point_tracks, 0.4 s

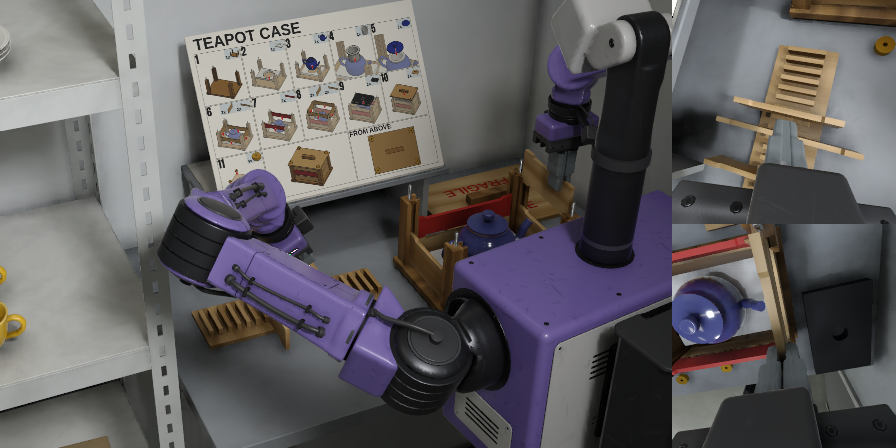R 377 -74 1853, -1 84 54, 91 -21 35, 6. L -52 56 1801, 33 44 83, 46 70 -55, 0. Base. Camera 1133, 1 -84 -54
0: (566.8, 115.8, 1.789)
1: (551.6, 180.9, 1.849)
2: (564.5, 177.8, 1.858)
10: (275.7, 225.1, 1.701)
11: (306.0, 261.4, 1.796)
12: (300.6, 252.7, 1.807)
base: (0.000, 0.000, 0.000)

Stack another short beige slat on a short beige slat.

0: (565.1, 125.0, 1.799)
1: (551.6, 189.4, 1.859)
2: (561.5, 187.0, 1.866)
10: (275.7, 225.1, 1.700)
11: (306.0, 261.4, 1.795)
12: (300.7, 252.7, 1.806)
